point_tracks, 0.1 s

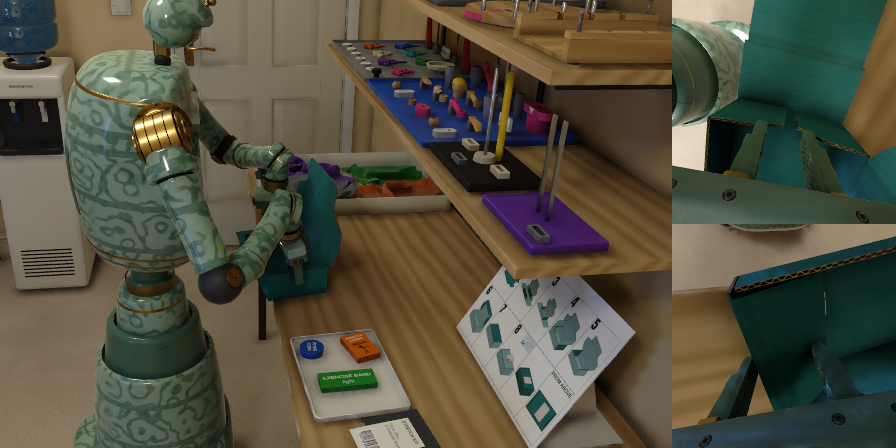R -104 121 1779, 7 77 63, -35 -57 74, 57. L -179 13 1953, -11 90 41, 93 -5 36, 35. Base. Camera 1689, 4 -90 -43
0: (288.6, 234.8, 1.703)
1: (298.8, 280.2, 1.751)
2: (289.4, 261.3, 1.808)
10: (274.0, 188.0, 1.904)
11: (280.3, 227.2, 1.963)
12: (261.2, 228.3, 1.943)
base: (0.000, 0.000, 0.000)

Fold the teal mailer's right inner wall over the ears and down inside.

0: (281.5, 239.8, 1.714)
1: (298.6, 283.5, 1.756)
2: (290.3, 268.8, 1.811)
10: (274.7, 190.5, 1.908)
11: (281.2, 229.5, 1.968)
12: (261.5, 230.5, 1.948)
